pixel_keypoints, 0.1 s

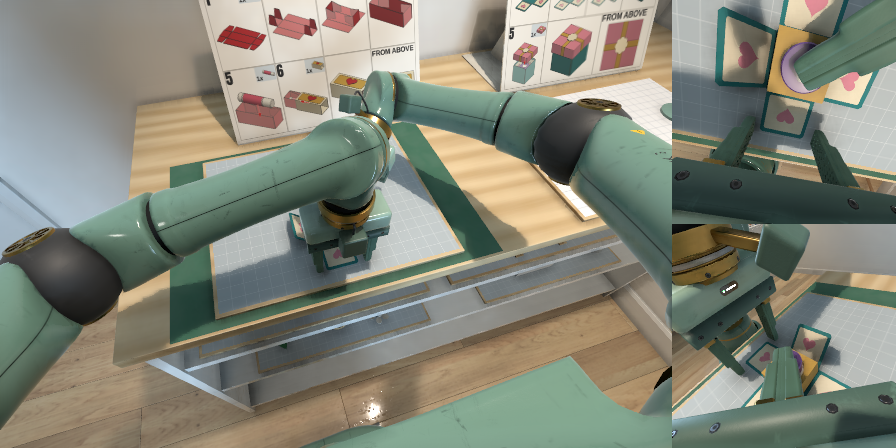R -5 -28 518, -43 89 -13, -88 -39 27, 0. L 11 52 503, -1 59 81, 96 -22 17, 66. Base. Camera 464, 0 -58 -82

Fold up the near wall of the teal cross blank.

R527377503501477504490470504 L507482509531542508479562508
